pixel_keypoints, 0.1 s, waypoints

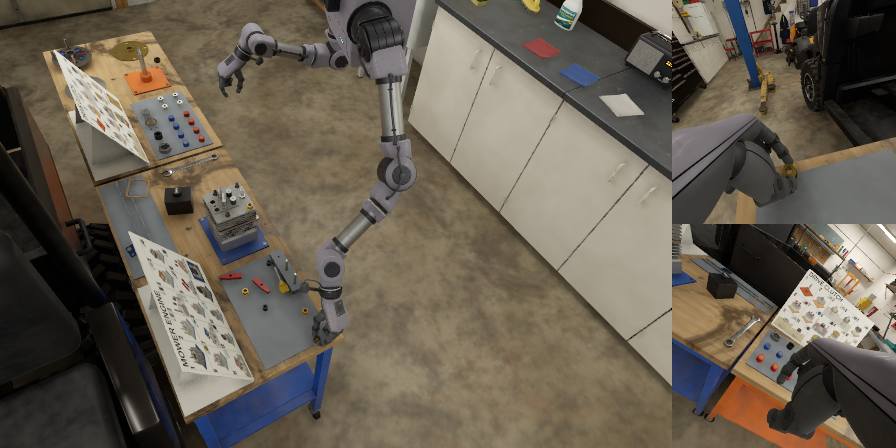R -394 -501 1749, -8 61 78, -89 31 -34, 19, tips 15 22 124, 23 71 125, 5 43 74, -11 40 66, -27 37 60. L -50 322 1316, -46 68 57, -61 -71 36, 4, tips 15 -33 124, 22 -61 126, 5 -44 67, -12 -41 60, -27 -38 54. Base. Camera 1256, 9 -61 -78

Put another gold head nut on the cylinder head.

R392259500403299501390303499t500500499i499500500m500500498r500500498l500500499 L501622481479655481483662484t501496499i500505499m500500500r500500500l500500500 B500501500
